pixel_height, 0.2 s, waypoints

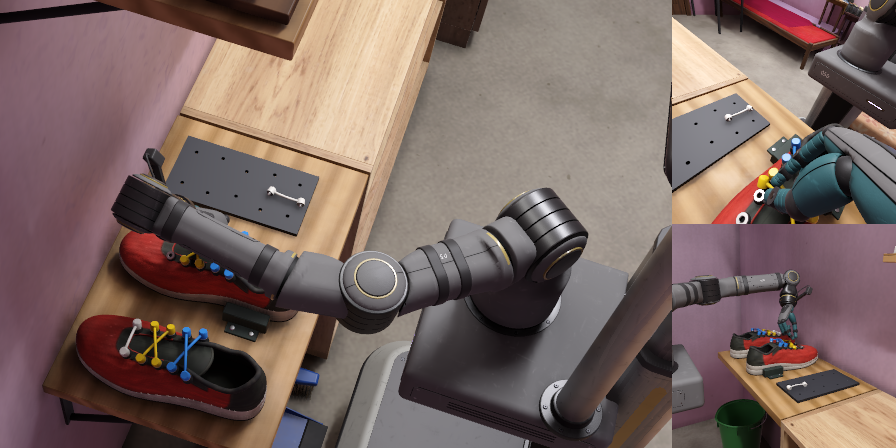R -48 1403 884, -19 89 41, 98 22 -2, 0, tips 13 31 104, 13 47 105, 5 37 62. Base. Camera 1515, 9 84 54, 99 -11 0

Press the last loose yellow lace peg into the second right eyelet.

R202233117477503494503t500497500i499503500m500500500 B500500500
